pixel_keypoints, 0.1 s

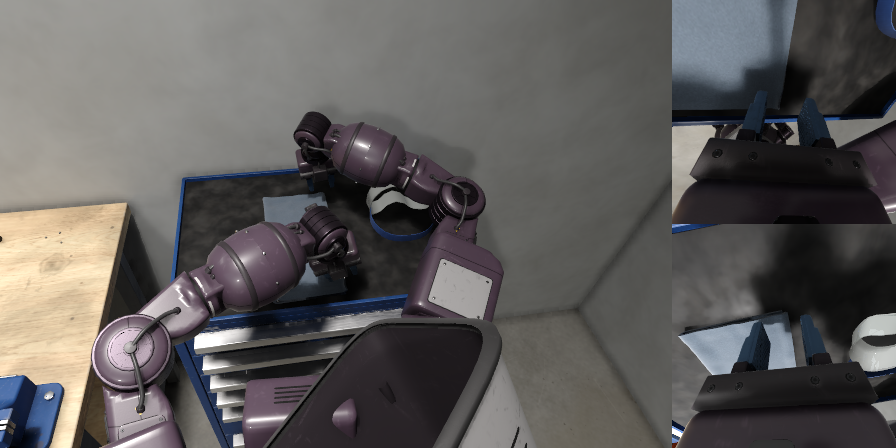R -39 -110 1138, 6 54 84, 98 -20 5, 40. L 10 92 942, 19 46 87, 96 -29 -6, 40. Camera 805, 3 -69 -72

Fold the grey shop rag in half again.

R479386500472437501495430500 L492528500
